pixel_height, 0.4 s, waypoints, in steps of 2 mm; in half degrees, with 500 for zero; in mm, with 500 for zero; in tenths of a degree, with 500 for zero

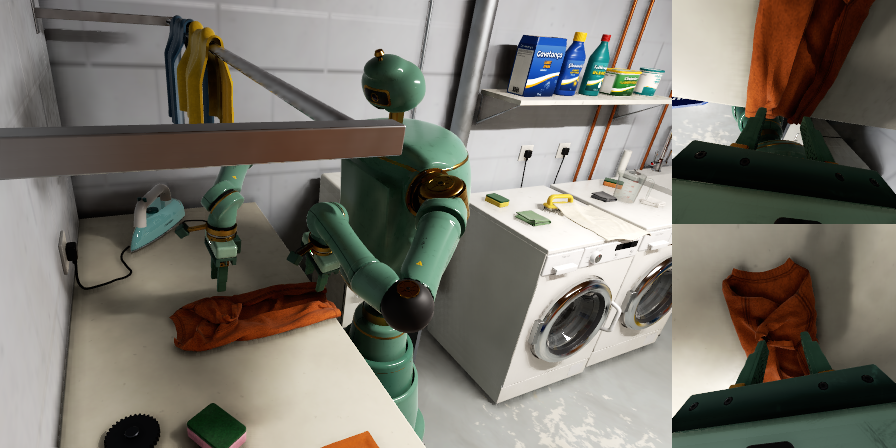R -230 620 912, -7 100 -1, -46 -2 89, 46. L 0 623 955, -9 94 31, -51 -32 80, 48. Base. Camera 1638, 4 44 90, 100 -9 0

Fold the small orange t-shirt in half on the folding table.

R212273509496527499504 L305287509493478492500 B500500500
